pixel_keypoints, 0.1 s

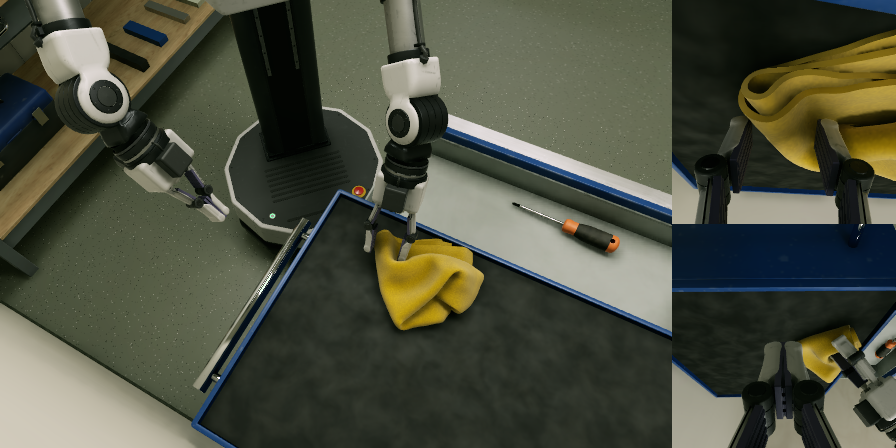R -176 -19 762, 55 59 59, 43 -80 41, 0. L 83 37 844, -14 84 53, 93 29 -22, 44. Camera 1766, -5 -48 -88

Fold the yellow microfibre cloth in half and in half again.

R318398500 L562424483566533483526515485
